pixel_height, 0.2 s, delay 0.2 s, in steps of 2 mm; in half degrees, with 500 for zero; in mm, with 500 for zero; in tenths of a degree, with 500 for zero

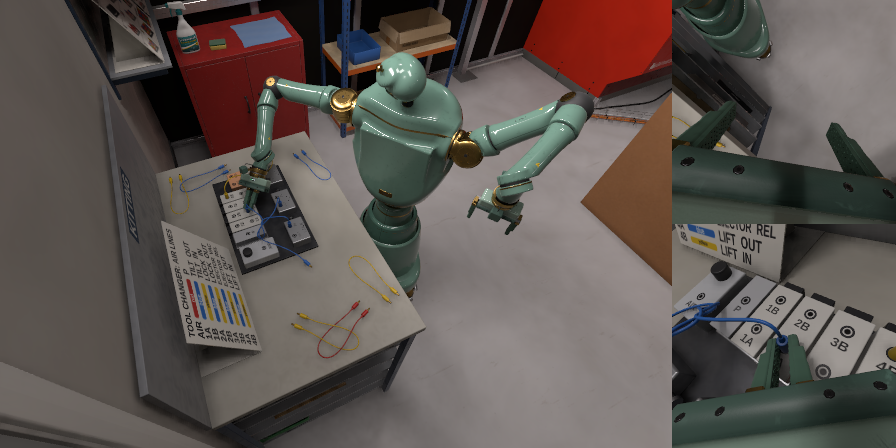R -341 1104 908, -28 62 -73, -93 0 36, 12. L 477 902 682, 5 99 13, 86 3 -51, 110. Base. Camera 2020, 0 80 60, 100 0 0

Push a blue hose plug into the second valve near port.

R247206458500500500514 L488221559 B500500500
